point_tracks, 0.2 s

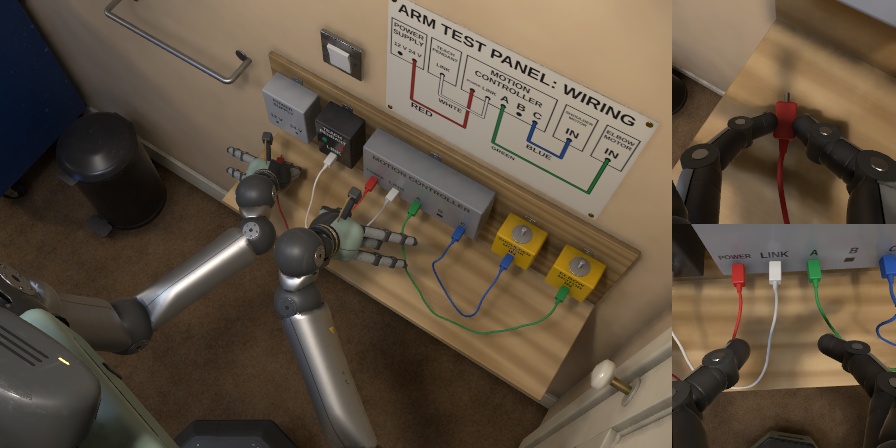R 45 0 1297, 43 -19 88, 82 48 -30, 49, tips 0 -34 145, 23 101 130, 0 33 147, -23 103 129. L -126 -128 1560, 10 -32 94, 99 12 -7, 9, tips 0 15 144, 23 -103 129, 0 -12 146, -23 -102 129. Base. Camera 1395, -5 -42 -91
0: (330.8, 236.4, 1.191)
1: (344.0, 213.9, 1.307)
2: (376.0, 232.2, 1.286)
3: (0.000, -0.034, 0.145)
4: (0.023, 0.101, 0.130)
5: (0.000, 0.033, 0.147)
6: (-0.023, 0.103, 0.129)
10: (266.7, 178.4, 1.447)
11: (283.8, 164.9, 1.559)
12: (270.7, 163.3, 1.561)
13: (0.000, 0.015, 0.144)
14: (0.023, -0.103, 0.129)
15: (0.000, -0.012, 0.146)
16: (-0.023, -0.102, 0.129)
base: (0.000, 0.000, 0.000)

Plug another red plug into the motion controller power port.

0: (330.8, 236.6, 1.191)
1: (343.8, 214.0, 1.307)
2: (376.1, 232.5, 1.286)
3: (0.000, -0.035, 0.145)
4: (0.023, 0.103, 0.129)
10: (259.5, 174.4, 1.417)
11: (280.6, 161.4, 1.528)
12: (271.7, 159.2, 1.530)
13: (0.000, -0.010, 0.130)
14: (0.023, -0.104, 0.128)
15: (0.000, 0.027, 0.120)
16: (-0.023, -0.102, 0.130)
